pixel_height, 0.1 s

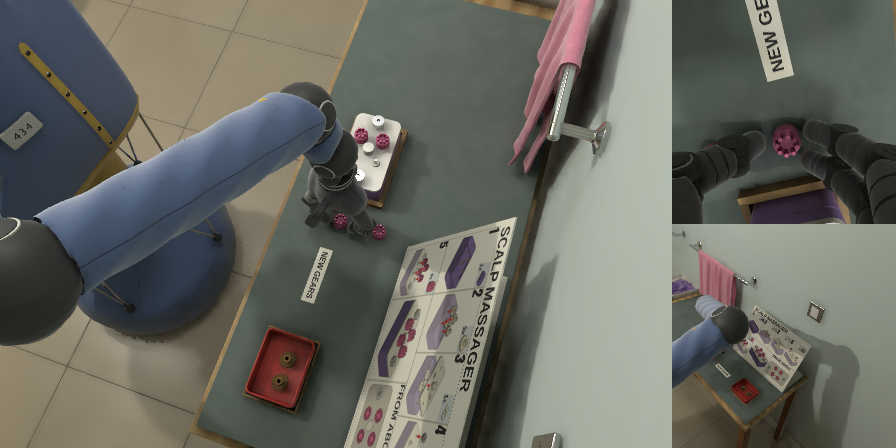R -49 1072 443, 0 100 0, -80 0 60, 33, tips 0 -28 176, 15 27 178, -15 27 178. Camera 1114, -5 93 37, 100 5 0

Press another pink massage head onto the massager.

R340218038500500500501t500500500i500500500m500500500
